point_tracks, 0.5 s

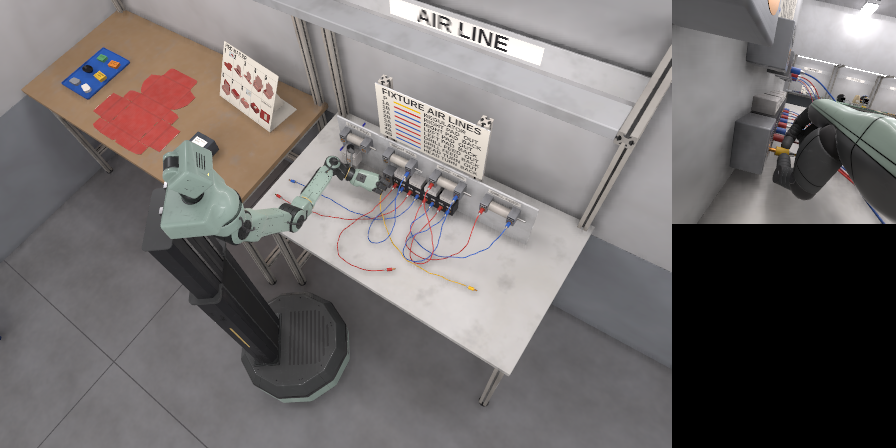R 224 -168 2250, 72 29 63, 57 28 -77, 1, tips 22 41 129, 25 68 131, 8 54 76, -13 52 67. Base. Camera 1925, -15 -49 -86
0: (367.2, 175.7, 2.174)
1: (384.0, 184.7, 2.258)
2: (387.0, 185.7, 2.242)
3: (0.022, 0.041, 0.129)
4: (0.025, 0.068, 0.131)
5: (0.008, 0.054, 0.076)
6: (-0.013, 0.052, 0.067)
base: (0.000, 0.000, 0.000)

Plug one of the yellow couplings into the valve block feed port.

0: (367.2, 174.8, 2.175)
1: (384.1, 183.8, 2.259)
2: (387.0, 184.8, 2.243)
3: (0.024, 0.052, 0.124)
4: (0.026, 0.058, 0.126)
